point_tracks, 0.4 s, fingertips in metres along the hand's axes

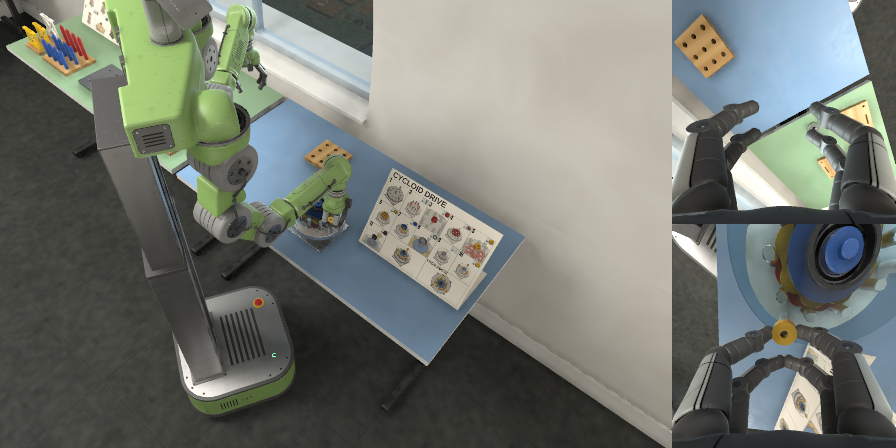R -2 -6 1702, -3 63 78, 43 -69 58, 20, tips 18 -17 146, 18 19 147, -18 5 141, -18 -5 141. L -310 -498 1811, -3 62 78, -96 20 -20, 56, tips 19 36 146, 18 -36 146, -18 -36 146, -18 36 146. Base. Camera 1462, 4 -62 -78
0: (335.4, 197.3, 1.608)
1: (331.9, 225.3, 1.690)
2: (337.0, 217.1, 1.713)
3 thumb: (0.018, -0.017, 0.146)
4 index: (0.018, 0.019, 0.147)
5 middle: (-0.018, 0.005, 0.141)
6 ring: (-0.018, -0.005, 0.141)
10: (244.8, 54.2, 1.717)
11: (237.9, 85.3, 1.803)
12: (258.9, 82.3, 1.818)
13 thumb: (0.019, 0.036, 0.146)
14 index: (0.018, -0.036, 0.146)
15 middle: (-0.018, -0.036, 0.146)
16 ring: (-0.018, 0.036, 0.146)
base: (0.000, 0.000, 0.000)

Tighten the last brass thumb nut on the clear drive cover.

0: (334.8, 197.9, 1.605)
1: (331.3, 224.0, 1.692)
2: (336.1, 219.7, 1.704)
3 thumb: (0.018, 0.008, 0.133)
4 index: (0.018, -0.018, 0.126)
5 middle: (-0.018, -0.015, 0.129)
6 ring: (-0.018, 0.015, 0.129)
10: (244.7, 54.2, 1.717)
11: (237.7, 85.3, 1.803)
12: (258.9, 82.2, 1.818)
